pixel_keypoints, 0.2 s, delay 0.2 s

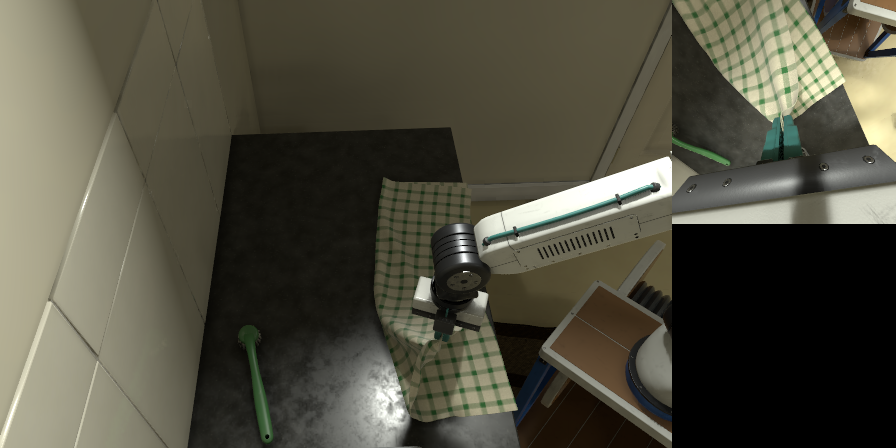R 186 190 1003, 3 63 78, 95 23 -23, 3. Camera 1096, -3 -63 -77

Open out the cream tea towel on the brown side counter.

R576598485566653484576654488
